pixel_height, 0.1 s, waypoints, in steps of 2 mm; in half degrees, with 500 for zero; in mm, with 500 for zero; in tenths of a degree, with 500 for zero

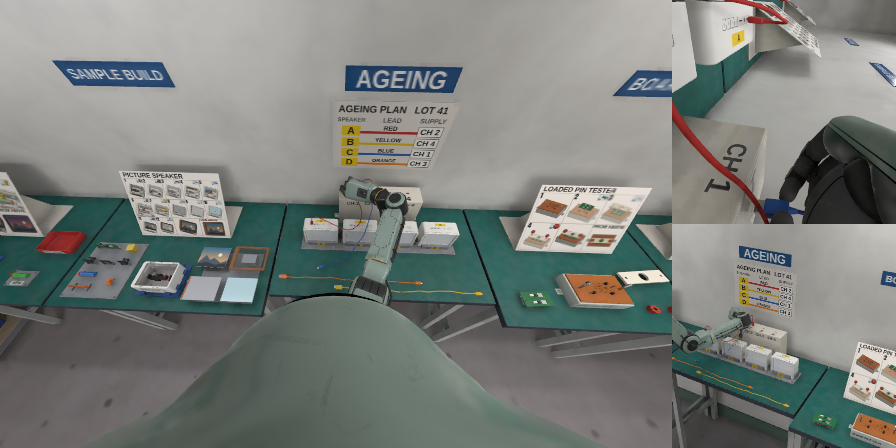R 73 696 697, -5 47 88, -98 -17 3, 3, tips 22 39 129, 25 69 132, 8 53 81, -14 50 71. Base. Camera 1676, 0 81 58, 100 0 0

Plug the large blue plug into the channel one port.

R352185490500500505497t500503499i501496498m500500500r500500500 B500500500
